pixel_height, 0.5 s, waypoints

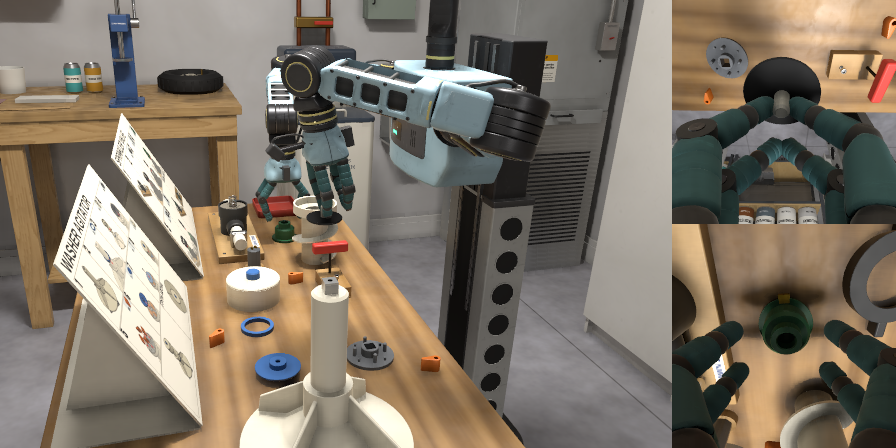R -114 500 1341, 0 100 0, 96 0 27, 58, tips 18 -38 131, 19 37 131, -19 37 131, -19 -37 131. L 6 338 948, 20 98 6, -27 0 96, 7, tips 19 10 130, 19 -14 131, -19 -7 130, -19 4 130. Base. Camera 568, 1 37 93, 100 -2 0

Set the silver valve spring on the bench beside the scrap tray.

R260184136487499496472t500514498i500480497m500481497r500520497 L334203230500500500493t500495498i500510496m500509496r500492496 B500500500
